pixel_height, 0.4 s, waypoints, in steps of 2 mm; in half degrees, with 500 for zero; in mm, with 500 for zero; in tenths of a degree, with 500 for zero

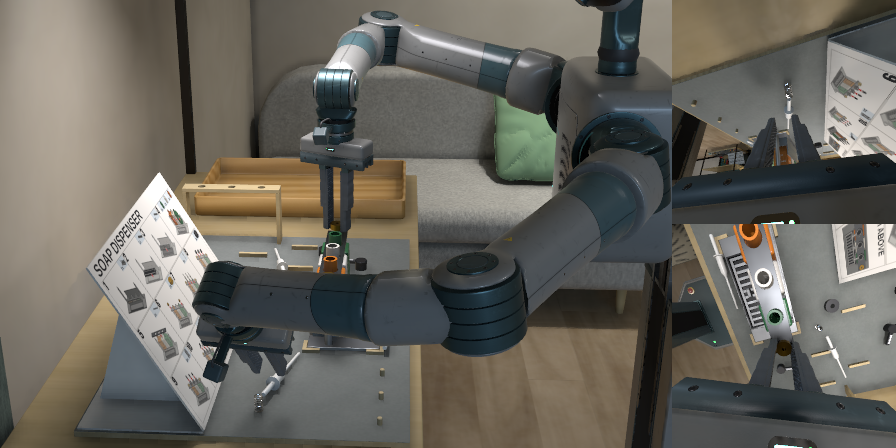R -3 666 1703, 0 100 0, -89 0 46, 25. L -107 734 1287, 15 76 63, -97 0 23, 27. Base. Camera 1661, 0 37 93, 100 1 0

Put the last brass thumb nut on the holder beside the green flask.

R336223496500523500476 B500500500
